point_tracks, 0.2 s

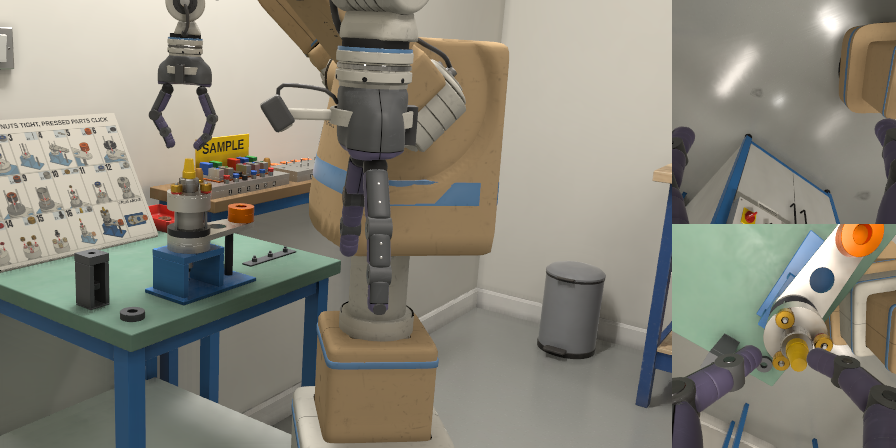R -268 -146 1367, -6 97 24, 100 7 -4, 32, tips 0 -24 145, 0 24 146. L 22 34 645, -5 97 24, -13 -25 96, 126, tips 0 75 146, 0 -74 147. Base. Camera 473, 5 -97 -24
0: (183.9, 70.7, 1.338)
1: (168.5, 138.9, 1.368)
2: (197.6, 140.9, 1.366)
3: (0.000, -0.024, 0.145)
4: (0.000, 0.024, 0.146)
10: (369.9, 119.9, 0.616)
11: (348.3, 240.9, 0.715)
12: (377.3, 293.9, 0.575)
13: (0.000, 0.075, 0.146)
14: (0.000, -0.074, 0.147)
base: (0.000, 0.000, 0.000)

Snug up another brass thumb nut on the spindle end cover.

0: (178.3, 78.2, 1.311)
1: (163.7, 147.6, 1.344)
2: (192.6, 149.8, 1.337)
10: (370.1, 119.9, 0.616)
11: (348.6, 240.8, 0.715)
12: (377.6, 293.9, 0.575)
